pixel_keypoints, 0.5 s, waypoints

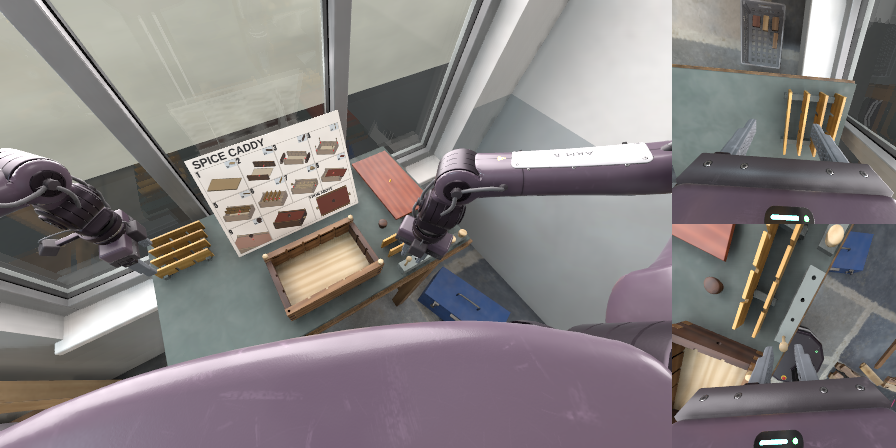R 198 80 647, 0 52 85, 86 44 -27, 30. L -462 80 609, 0 53 85, -48 -74 46, 78. Base. Camera 710, 0 -53 -85

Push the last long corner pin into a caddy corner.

R586516530 L275510500 B500500500
